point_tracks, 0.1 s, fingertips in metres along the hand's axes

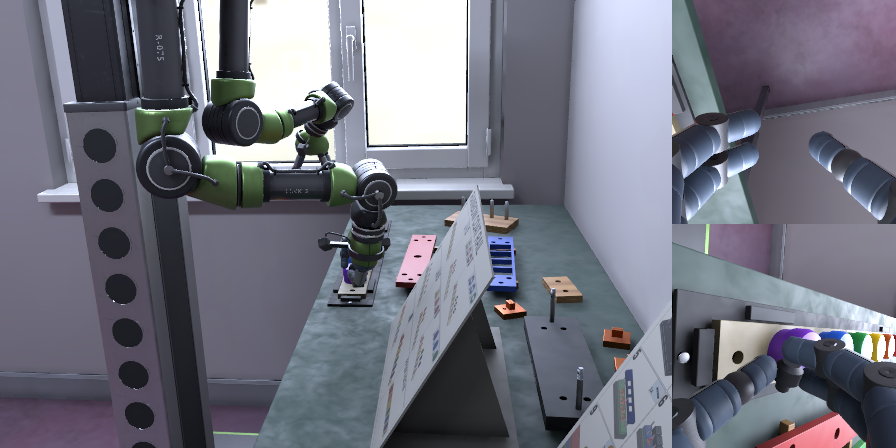R 30 86 1376, -19 40 90, -11 -92 39, 7, tips 0 -13 144, 12 7 145, -12 15 147. L -58 -100 1836, 5 95 30, -92 -7 38, 30, tips 0 24 145, 12 -23 147, -12 -23 146. Base. Camera 557, -5 -95 -29
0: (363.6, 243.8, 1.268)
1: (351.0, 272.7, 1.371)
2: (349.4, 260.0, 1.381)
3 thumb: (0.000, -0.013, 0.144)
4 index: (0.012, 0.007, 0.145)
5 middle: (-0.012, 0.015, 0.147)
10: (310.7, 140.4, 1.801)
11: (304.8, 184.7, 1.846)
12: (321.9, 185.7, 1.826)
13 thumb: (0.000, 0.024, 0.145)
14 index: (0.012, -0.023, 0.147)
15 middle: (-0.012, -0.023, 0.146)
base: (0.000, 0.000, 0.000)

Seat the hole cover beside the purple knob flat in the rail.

0: (354.2, 258.4, 1.258)
1: (349.0, 271.5, 1.374)
2: (351.4, 261.8, 1.378)
3 thumb: (0.000, -0.008, 0.142)
5 middle: (-0.012, 0.005, 0.144)
10: (310.7, 140.4, 1.801)
11: (304.7, 184.7, 1.846)
12: (321.9, 185.7, 1.826)
14 index: (0.012, -0.023, 0.146)
